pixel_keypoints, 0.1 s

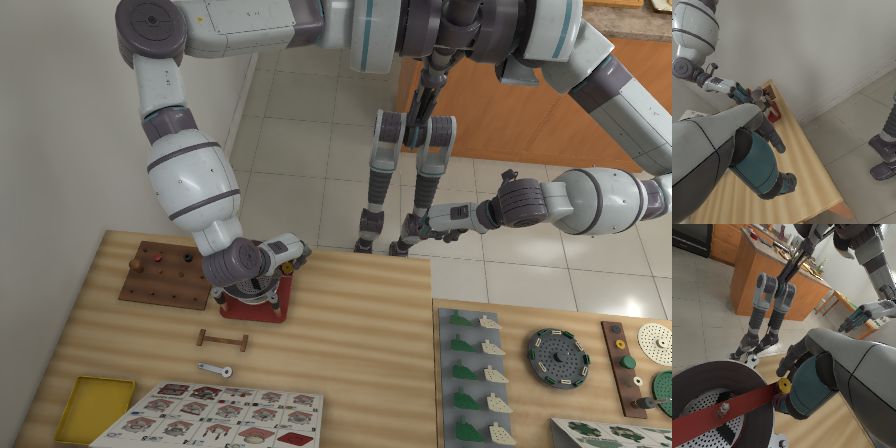R -126 108 997, -2 50 87, 78 -54 32, 29, tips 21 33 153, 34 82 155, 9 83 155. L 256 31 1014, -5 48 88, 99 12 -1, 23, tips 21 -28 153, 22 -88 154, 9 -54 93. Base. Camera 1113, 3 -50 -87

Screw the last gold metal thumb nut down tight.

R446530502446575498454550505t500500500i500500500m500500500 L612482501608518501589514501t500500500i500500500m500500500 B500500500
